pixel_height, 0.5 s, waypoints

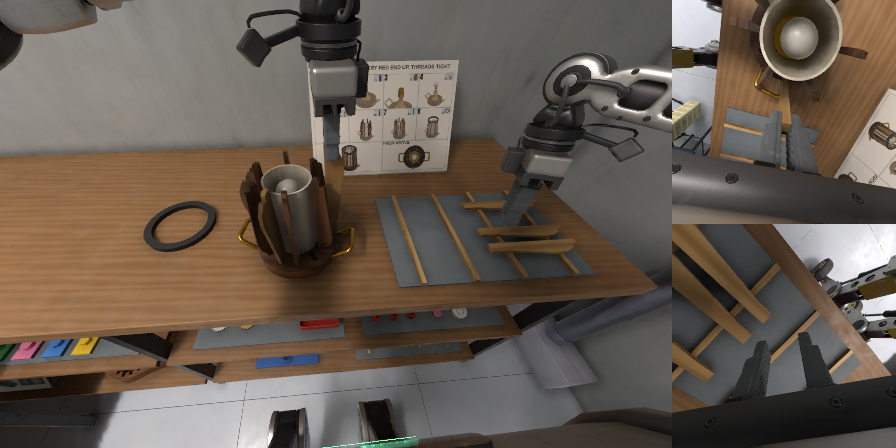R 326 300 299, -1 97 -25, -44 -23 -87, 31. L -7 184 322, 0 100 0, -13 0 99, 7. Base. Head -5 48. Camera 427, 0 74 67, 100 0 0

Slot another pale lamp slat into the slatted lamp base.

R517217117518463503500 L324156231500500500493 B500500500
